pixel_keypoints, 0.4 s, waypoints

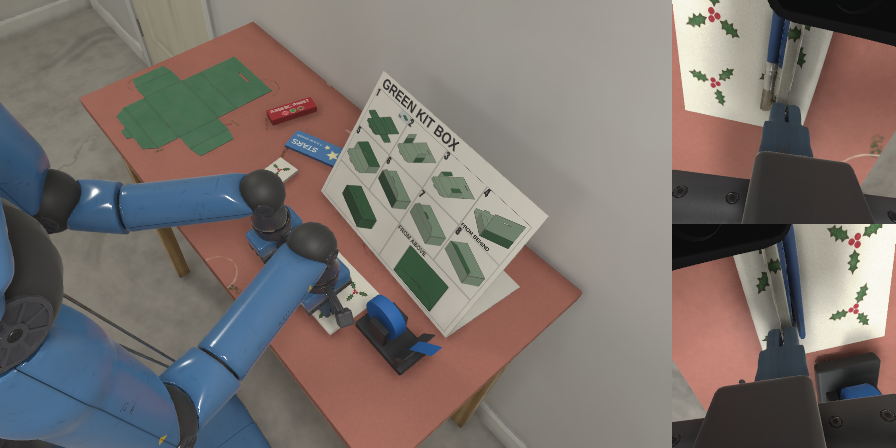R -18 153 980, 8 53 84, 77 -57 29, 2. L -100 70 1036, 8 53 84, -78 56 -28, 1. Camera 919, 0 -59 -81

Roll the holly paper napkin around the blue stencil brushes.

R483579500484628499495616501 L437502499443557499454545500
